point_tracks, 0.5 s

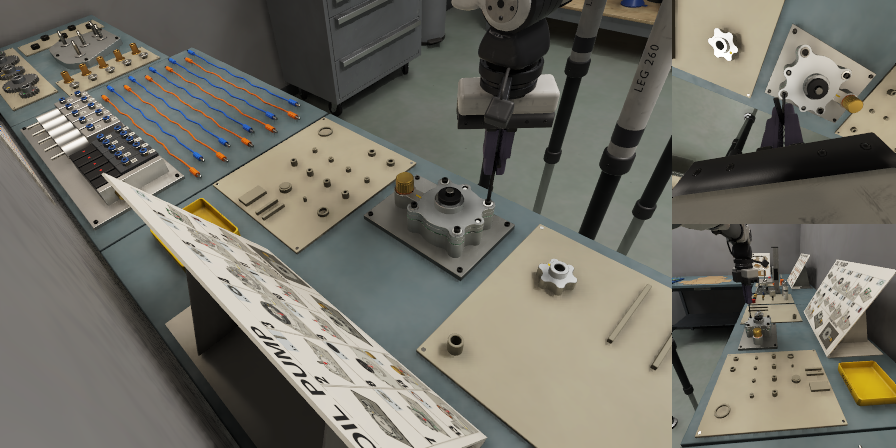R 221 -84 608, 13 70 70, -98 -2 20, 4. Base. Camera 527, -13 -69 -71
0: (506.4, 83.8, 0.523)
1: (502.6, 163.1, 0.605)
2: (484.2, 163.2, 0.610)
base: (0.000, 0.000, 0.000)

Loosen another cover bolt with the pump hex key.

0: (506.1, 85.3, 0.525)
1: (500.6, 164.0, 0.608)
2: (485.7, 164.6, 0.611)
